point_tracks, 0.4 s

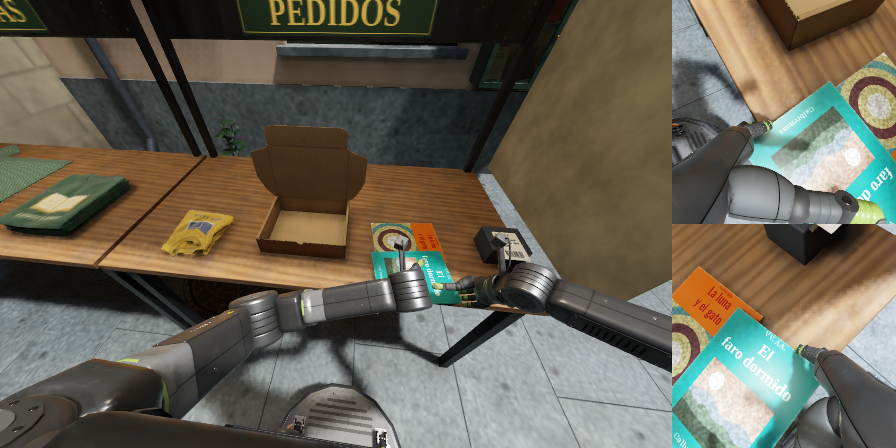R 299 177 627, -71 25 66, 70 21 68, 96, tips 15 -37 106, 25 136 106, 2 143 111, -17 136 106, -35 120 90. L 198 180 625, 70 23 68, 72 -24 -66, 96, tips 80 10 105, 25 -136 106, 5 -145 108, -21 -142 101, -36 -119 90. Base. Camera 1464, 0 -70 -72
0: (492.0, 282.8, 0.548)
1: (433.4, 285.7, 0.587)
2: (449.1, 286.5, 0.666)
3: (0.015, -0.037, 0.106)
4: (0.025, 0.136, 0.106)
5: (0.002, 0.143, 0.111)
6: (-0.017, 0.136, 0.106)
7: (-0.035, 0.120, 0.090)
10: (382.0, 286.0, 0.544)
11: (426.4, 286.5, 0.587)
12: (387.9, 288.6, 0.663)
13: (0.080, 0.010, 0.105)
14: (0.025, -0.136, 0.106)
15: (0.005, -0.145, 0.108)
16: (-0.021, -0.142, 0.101)
17: (-0.036, -0.119, 0.090)
base: (0.000, 0.000, 0.000)

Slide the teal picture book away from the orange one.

0: (491.2, 282.6, 0.550)
1: (432.9, 285.4, 0.588)
2: (448.4, 286.5, 0.668)
4: (0.025, 0.137, 0.104)
5: (0.005, 0.142, 0.112)
6: (-0.014, 0.134, 0.106)
10: (382.4, 285.4, 0.545)
11: (426.7, 285.8, 0.588)
12: (388.5, 288.1, 0.664)
14: (0.025, -0.137, 0.104)
15: (0.006, -0.140, 0.114)
16: (-0.022, -0.145, 0.097)
base: (-0.033, 0.001, -0.002)
